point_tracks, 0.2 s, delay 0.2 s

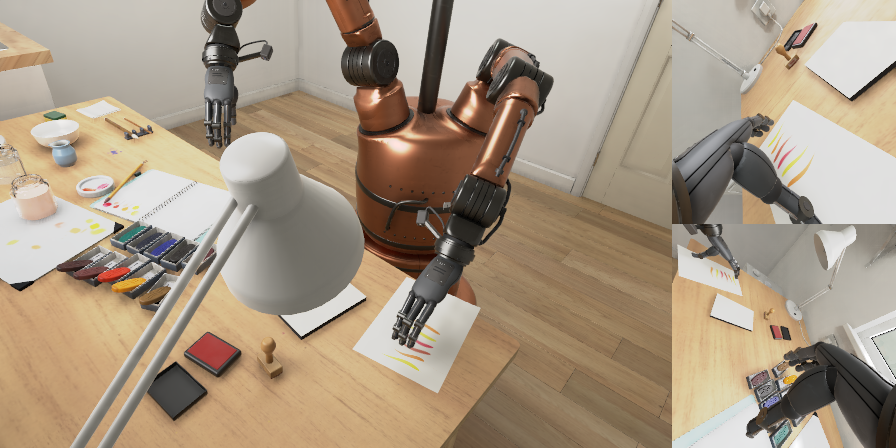R -206 -180 868, -3 81 58, 2 58 -81, 81, tips 13 -10 103, 18 89 104, 3 90 105, -11 90 102. L 142 157 765, -4 82 58, 63 -43 65, 81, tips 12 31 89, 18 -110 90, 4 -111 91, -11 -111 87. Camera 594, 3 -81 -58
0: (220.7, 66.4, 0.798)
1: (232.2, 119.3, 0.909)
2: (223.1, 141.1, 0.827)
3: (0.013, -0.010, 0.103)
4: (0.018, 0.089, 0.104)
5: (0.003, 0.090, 0.105)
6: (-0.011, 0.090, 0.102)
10: (430.1, 261.5, 0.696)
11: (433.2, 299.7, 0.798)
12: (403.0, 333.2, 0.733)
13: (0.012, 0.031, 0.089)
14: (0.018, -0.110, 0.090)
15: (0.004, -0.111, 0.091)
16: (-0.011, -0.111, 0.087)

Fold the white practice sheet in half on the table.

0: (220.6, 66.5, 0.798)
1: (232.2, 119.4, 0.909)
2: (223.1, 141.1, 0.827)
10: (429.8, 272.2, 0.704)
11: (430.3, 307.7, 0.808)
12: (406.5, 344.5, 0.738)
15: (0.003, -0.110, 0.092)
16: (-0.011, -0.110, 0.088)
